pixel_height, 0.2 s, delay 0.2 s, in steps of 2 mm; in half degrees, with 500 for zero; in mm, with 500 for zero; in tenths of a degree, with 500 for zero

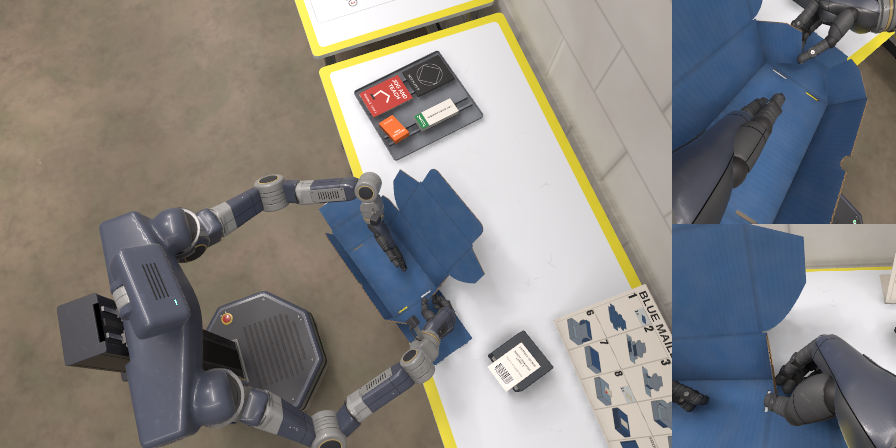R 114 1502 285, -24 71 66, 94 -1 35, 12, tips 22 33 125, 19 61 127, 4 57 126, -13 57 122, -27 60 109. L -54 1492 402, -50 61 -61, -86 -46 24, 29, tips 56 -104 74, 27 -143 97, 4 -154 102, -12 -137 106, -40 -123 85. Base. Camera 2353, -10 94 33, 99 10 0

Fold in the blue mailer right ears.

R422288425500498501491t491506498i500495499r500500500l500500500 L370261424501499508501t500500500i500500500m500500499r470490481l500501501 B500500500
